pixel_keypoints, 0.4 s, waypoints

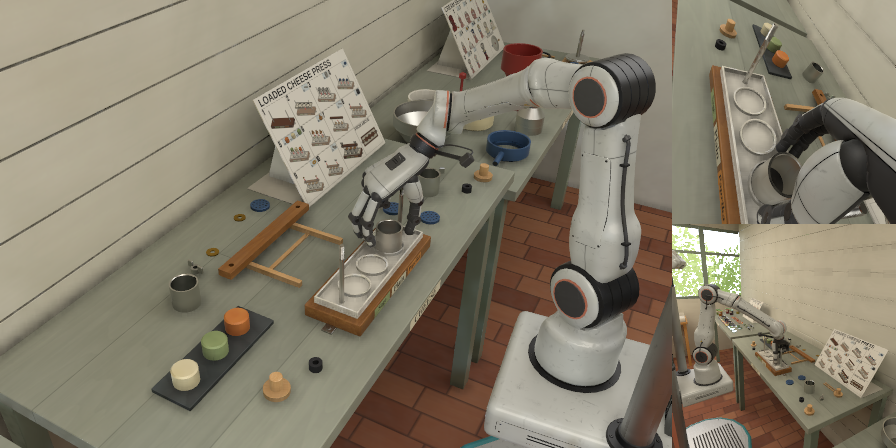R 118 17 1494, 0 83 55, -93 20 -30, 76, tips 22 18 177, 33 115 178, 9 115 178, -14 58 91, -30 55 82. Camera 1772, 0 -83 -56

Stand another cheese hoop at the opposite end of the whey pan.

R548416479565481480528493481t500499500i501500500m500500500r501499502l501500502
